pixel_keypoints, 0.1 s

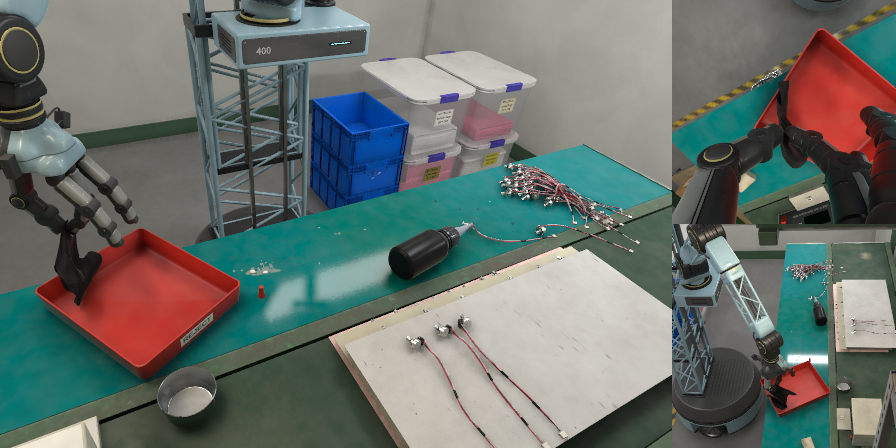R -441 -4 750, -4 79 61, 100 6 -1, 0, tips 0 -12 176, 30 94 176, 0 10 179, -30 95 176. Camera 633, 6 -79 -61

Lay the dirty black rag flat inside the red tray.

R218412514239507513250507512t500514493i500500501m500478489r500501500
